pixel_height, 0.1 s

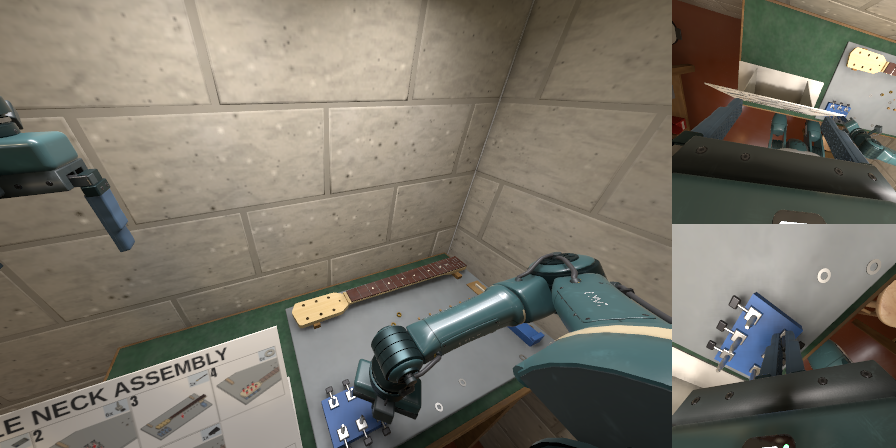R 88 556 183, -2 100 -1, 95 1 -31, 6. L -314 160 198, 0 100 0, 93 0 37, 110. Base. Head -22 32. Camera 608, 0 53 85, 100 0 0

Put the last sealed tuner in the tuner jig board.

R379409053500500500512 L057250448 B500500500
